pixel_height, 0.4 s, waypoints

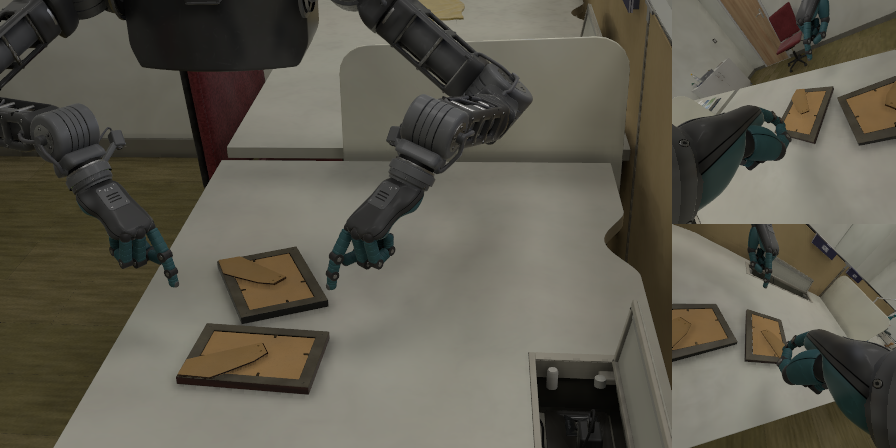R -320 701 1259, 0 100 0, 74 0 -68, 0, tips 33 78 94, 29 109 121, 5 40 64, -10 38 58. L 17 703 1230, 0 100 0, 80 0 60, 0, tips 33 -78 94, 29 -110 121, 5 -40 64, -10 -38 59. Base. Camera 813, -2 45 89, 100 5 0

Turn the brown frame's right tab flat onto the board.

done
